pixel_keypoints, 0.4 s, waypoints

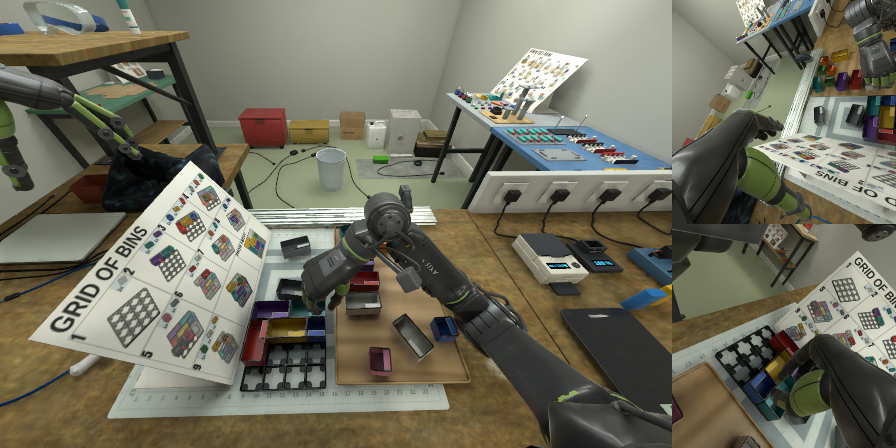R -22 165 443, -6 75 66, -92 21 -32, 4, tips 15 33 125, 16 60 125, 6 44 74, -10 40 66, -21 38 59. L -349 -82 308, 0 72 69, -69 50 -52, 96, tips 15 12 123, 21 -106 124, 4 -106 125, -13 -107 122, -28 -104 102. Base. Camera 543, 0 -72 -69

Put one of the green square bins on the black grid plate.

R501559436484628407471637374t500500500i500500500m500500500r500500500l500500500 L155249500 B500500500
